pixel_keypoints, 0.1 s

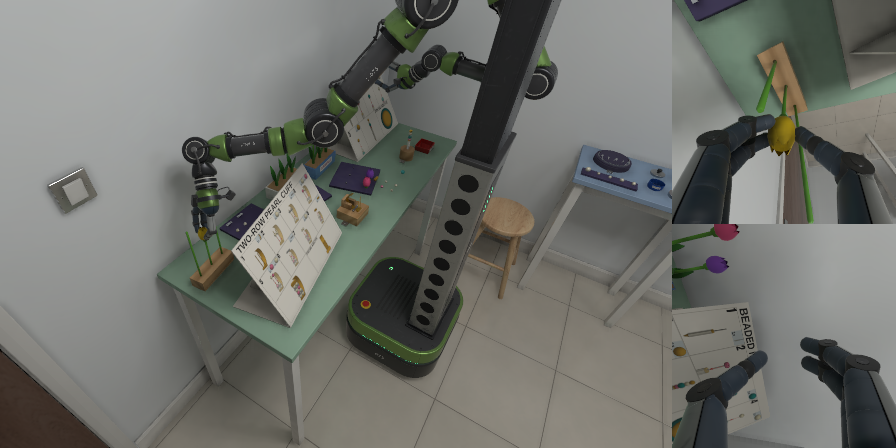R 164 -578 1496, -84 -24 48, -12 -78 -61, 36, tips 0 -27 145, 12 26 147, -12 26 147. L -385 23 1128, -25 79 56, 58 58 -57, 20, tips 0 18 144, 12 -18 146, -12 -20 146. Base. Camera 983, 3 -73 -68

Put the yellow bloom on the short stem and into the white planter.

R570280500541286497541268502t500500500i500500500m500500500 L369449483368505488365497481t500485495i500514495m500517493 B500500500
